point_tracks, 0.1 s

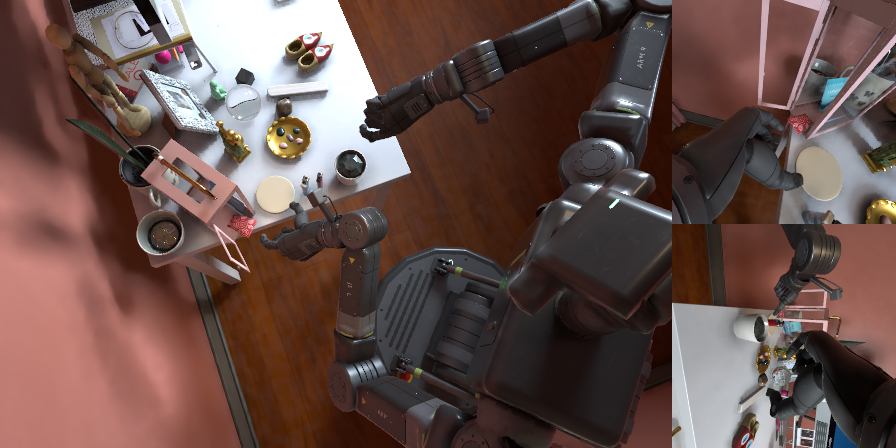R 73 -218 936, -58 -25 78, -58 79 -18, 39, tips 15 10 115, 15 84 116, 6 43 74, -10 40 66, -21 39 59. L -120 -3 1000, -46 -40 79, 68 -73 3, 52, tips 15 -1 124, 15 -92 125, 6 -44 74, -10 -40 66, -21 -39 59. Camera 1005, 0 -21 -98
0: (415.4, 116.6, 0.843)
1: (380.7, 101.1, 0.942)
2: (363.7, 123.6, 0.931)
3: (0.015, 0.010, 0.115)
4: (0.015, 0.084, 0.116)
5: (0.006, 0.043, 0.074)
6: (-0.010, 0.040, 0.066)
7: (-0.021, 0.039, 0.059)
10: (300.9, 246.5, 0.905)
11: (289.6, 209.2, 1.001)
12: (266.3, 233.9, 0.999)
13: (0.015, -0.001, 0.124)
14: (0.015, -0.092, 0.125)
15: (0.006, -0.044, 0.074)
16: (-0.010, -0.040, 0.066)
17: (-0.021, -0.039, 0.059)

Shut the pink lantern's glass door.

0: (421.0, 110.8, 0.846)
1: (386.1, 95.6, 0.944)
2: (369.1, 117.6, 0.934)
10: (298.5, 244.8, 0.911)
11: (287.6, 207.8, 1.007)
12: (264.4, 232.4, 1.005)
13: (0.016, -0.001, 0.124)
